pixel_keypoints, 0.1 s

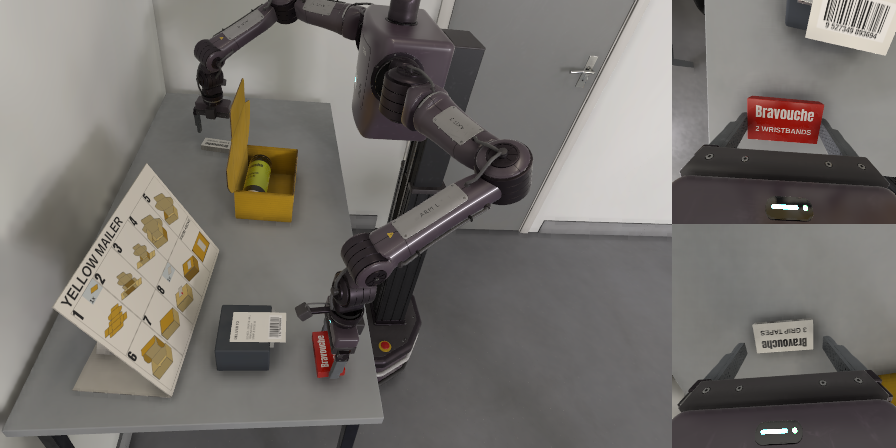R -420 -327 1533, -10 68 73, 99 14 1, 110. L -12 272 936, -22 75 63, -16 -66 73, 98. Base. Camera 855, 11 -76 -64

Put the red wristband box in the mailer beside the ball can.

R377315500 L494607521481622521492687538 B500500500
